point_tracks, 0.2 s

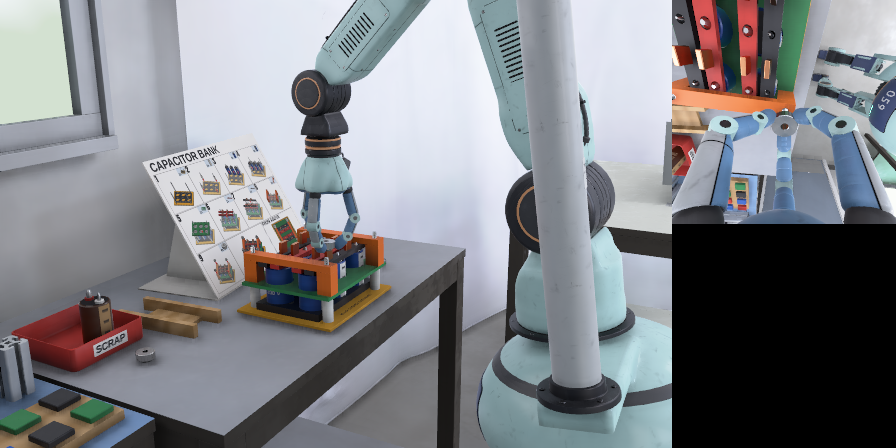R -17 30 1187, 2 97 26, 62 19 -76, 23, tips 0 -19 146, 18 10 146, -16 10 145. Base. Camera 493, -2 -96 -26
0: (322.8, 171.1, 1.156)
1: (317.2, 238.1, 1.203)
2: (332.5, 243.4, 1.170)
3: (0.000, -0.019, 0.146)
4: (0.018, 0.010, 0.146)
5: (-0.016, 0.010, 0.145)
base: (0.000, 0.000, 0.000)

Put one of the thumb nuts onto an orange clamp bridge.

0: (322.9, 172.0, 1.155)
1: (319.8, 239.9, 1.197)
2: (330.0, 243.3, 1.176)
3: (0.000, 0.002, 0.135)
4: (-0.007, -0.005, 0.130)
5: (0.008, -0.004, 0.129)
